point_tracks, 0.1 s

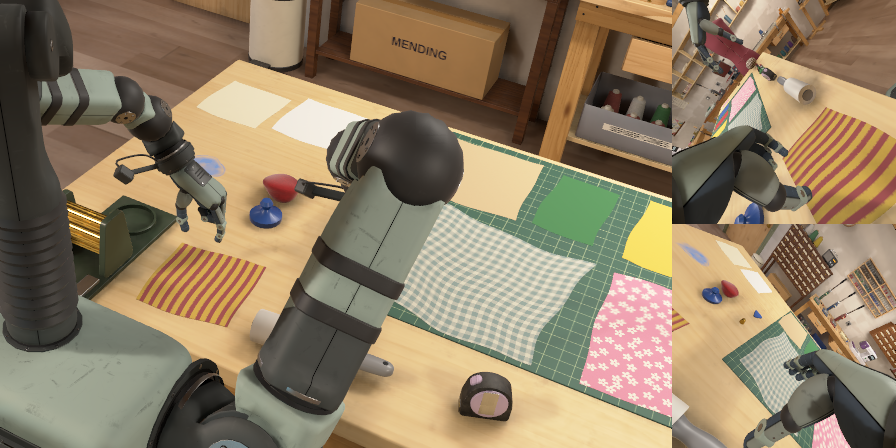R 54 26 1216, -9 79 61, 43 -52 74, 81, tips 13 -10 103, 18 89 104, 3 90 105, -11 90 102. L -216 11 1397, -10 79 60, -94 -28 21, 30, tips 13 -10 104, 13 -68 105, 6 -37 62, -8 -34 56. Camera 967, 9 -79 -61
0: (384.4, 171.1, 1.143)
1: (358.8, 261.3, 1.179)
2: (387.5, 222.9, 1.253)
3: (0.013, -0.010, 0.103)
4: (0.018, 0.089, 0.104)
5: (0.003, 0.090, 0.105)
6: (-0.011, 0.090, 0.102)
10: (201.3, 168.4, 1.324)
11: (187.1, 225.7, 1.402)
12: (215.0, 234.4, 1.391)
13: (0.013, -0.010, 0.104)
14: (0.013, -0.068, 0.105)
15: (0.006, -0.037, 0.062)
16: (-0.008, -0.034, 0.056)

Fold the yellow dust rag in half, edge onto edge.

0: (384.1, 171.2, 1.143)
1: (358.6, 261.3, 1.179)
2: (387.3, 222.9, 1.253)
10: (201.1, 196.9, 1.327)
11: (187.2, 252.5, 1.405)
12: (215.1, 261.5, 1.393)
14: (0.013, -0.069, 0.105)
